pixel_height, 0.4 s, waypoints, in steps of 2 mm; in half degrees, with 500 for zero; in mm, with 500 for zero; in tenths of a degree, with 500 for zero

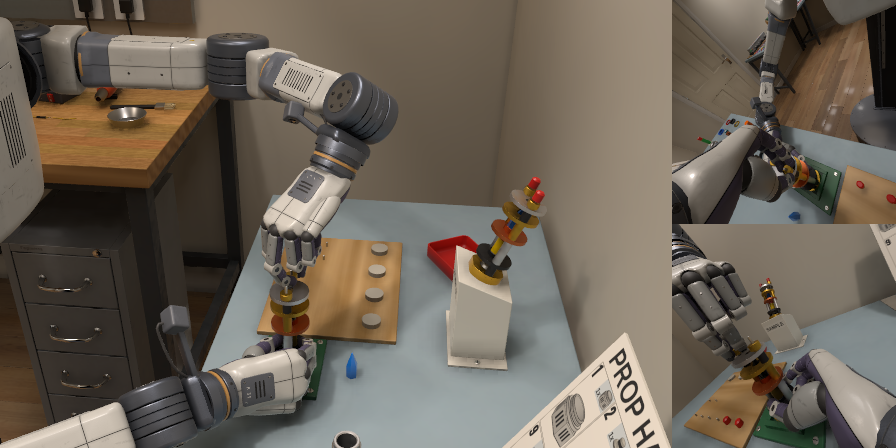R -57 611 744, 15 36 92, 99 -12 -12, 7, tips 22 31 124, 17 63 125, 6 43 72, -10 40 64, -21 39 58. L -53 511 770, -1 100 -1, 70 1 72, 6, tips 14 -37 124, 24 -57 126, 6 -58 125, -10 -40 63, -21 -39 57. Base. Camera 1475, 0 50 87, 100 -1 0

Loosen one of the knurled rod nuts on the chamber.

R289353425498500502501t493499500i498501500m500500500r500500500l500500499 L292271481500414500494t502490497i498506498m500504498r500500496l500500497 B500500500
